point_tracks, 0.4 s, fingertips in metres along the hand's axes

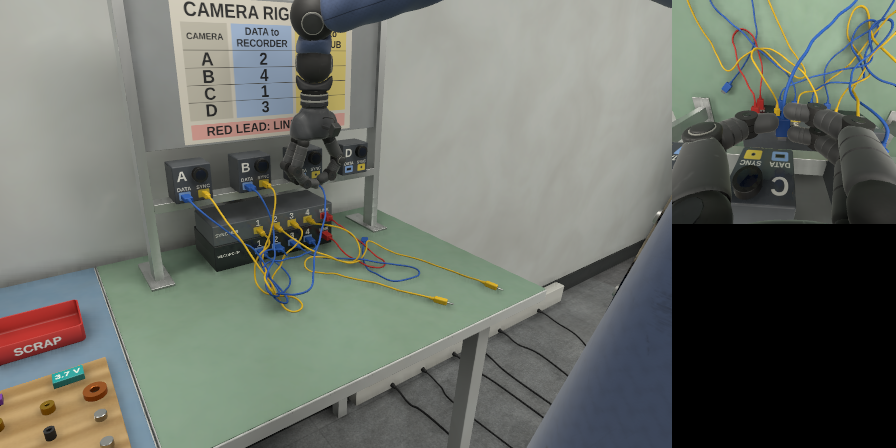R -50 -92 1021, -2 91 42, -83 22 -51, 7, tips 0 -18 159, 15 8 161, -15 15 160. Base. Camera 1296, 2 -93 -38
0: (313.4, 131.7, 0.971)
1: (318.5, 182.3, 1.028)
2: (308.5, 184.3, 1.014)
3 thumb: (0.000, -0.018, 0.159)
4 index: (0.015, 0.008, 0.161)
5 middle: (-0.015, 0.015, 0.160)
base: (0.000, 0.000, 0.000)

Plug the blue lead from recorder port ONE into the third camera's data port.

0: (310.5, 128.0, 0.987)
1: (312.7, 178.7, 1.041)
2: (305.3, 179.8, 1.030)
3 thumb: (0.000, -0.001, 0.149)
4 index: (0.015, -0.005, 0.152)
5 middle: (-0.015, 0.001, 0.153)
